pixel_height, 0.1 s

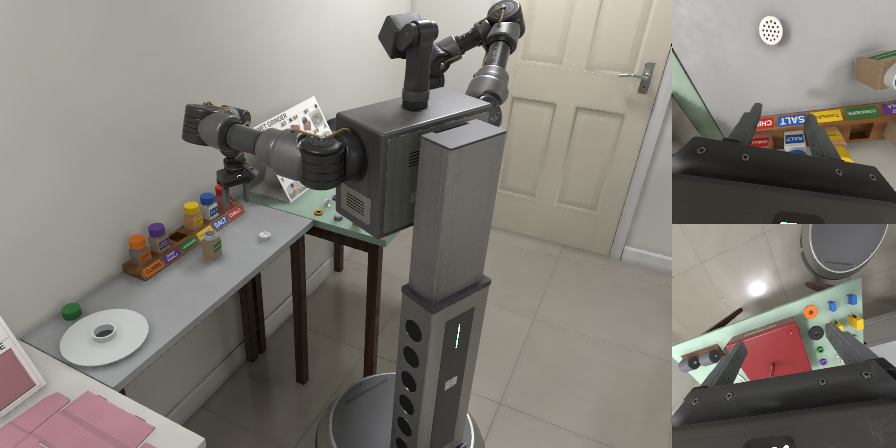R 301 734 1793, 0 100 0, -59 0 -81, 110. L -321 879 1634, -5 100 5, -78 -1 -63, 60. Base. Camera 996, 0 51 86, 100 0 0

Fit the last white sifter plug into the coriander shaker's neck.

R423141262 L249211087496513496500 B500500500
